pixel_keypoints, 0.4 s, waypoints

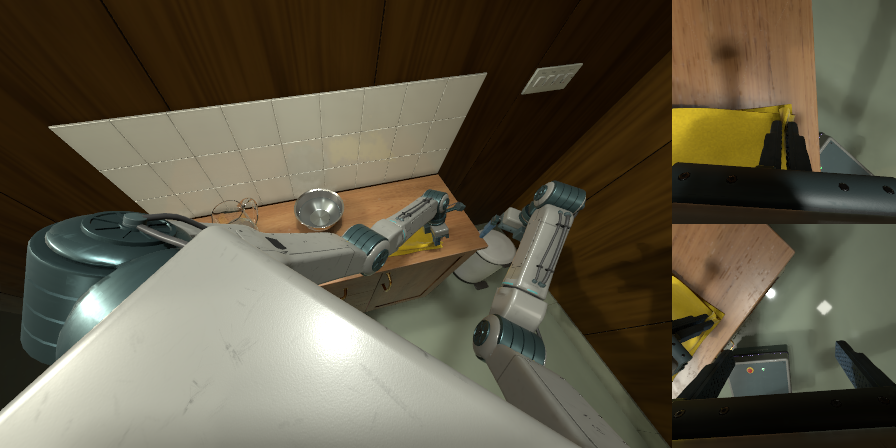R 522 58 698, 0 56 83, 85 43 -29, 110. L 391 68 872, 32 68 66, 7 67 -74, 5. Camera 1594, 0 -56 -83

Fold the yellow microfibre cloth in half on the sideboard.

R693493500644512500688541500 L596490513596520526595516515
